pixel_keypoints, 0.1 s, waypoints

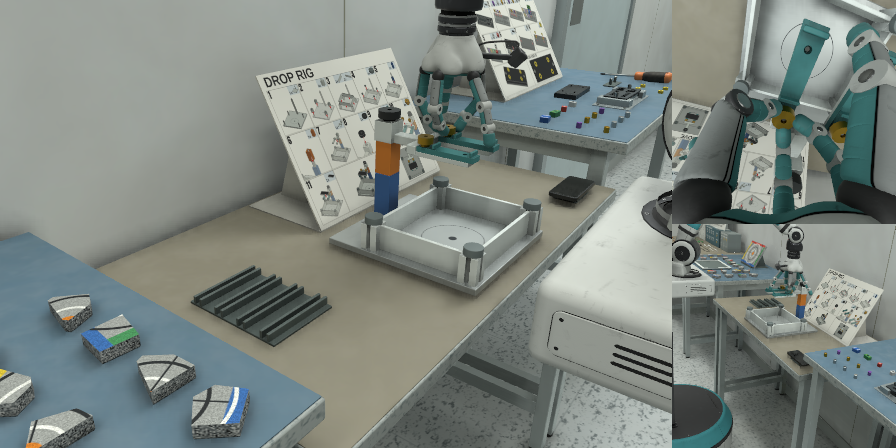R 189 -165 996, 0 91 42, -97 10 -22, 19, tips 0 -17 145, 89 -29 145, 11 13 145, -11 14 145, -100 -33 140. Base. Camera 471, 0 -91 -42

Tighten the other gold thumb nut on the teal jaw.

R617242499617351498604352501t500516490i500499500m487491492r506485491l500500500 B500500500
